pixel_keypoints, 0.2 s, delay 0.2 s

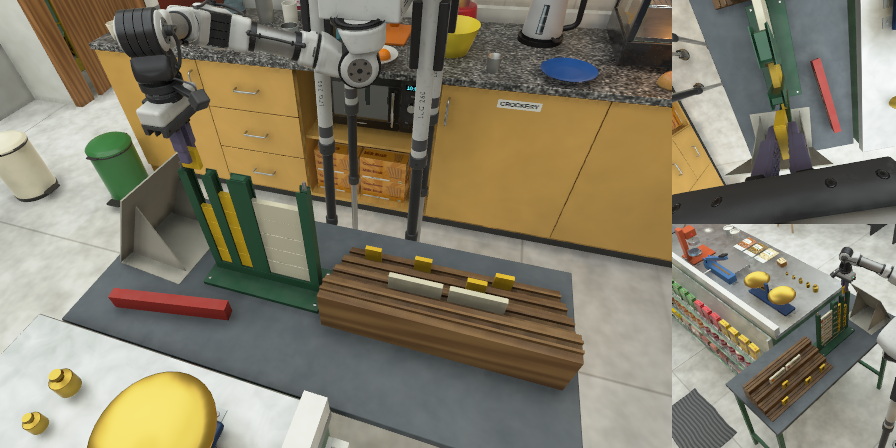R -280 -133 784, 6 70 71, -32 69 -65, 11. Base. Camera 803, -6 -70 -71

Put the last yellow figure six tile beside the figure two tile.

R333311505357393500351402509
